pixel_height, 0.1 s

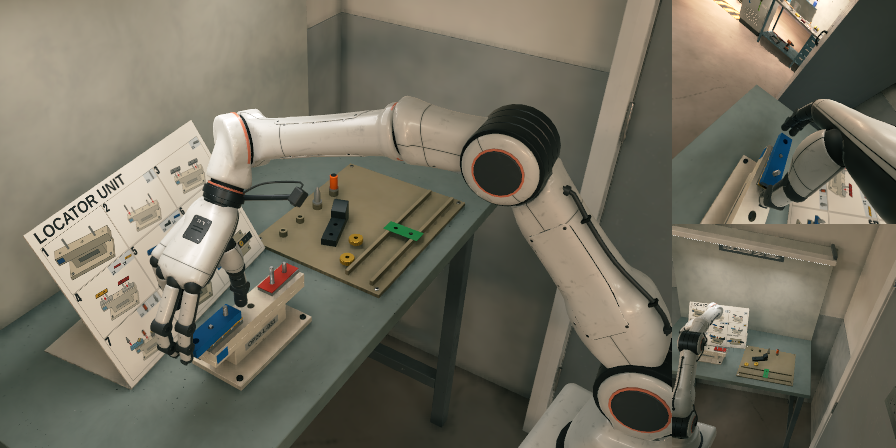R -195 770 807, 0 100 -1, -54 -1 -84, 122, tips 22 -5 177, 34 138 178, 9 138 178, -14 58 88, -31 56 82. Camera 882, 0 58 81, 100 0 0

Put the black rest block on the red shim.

R209311134500500500501t500500500i500500500m500500500r500500503l501500503
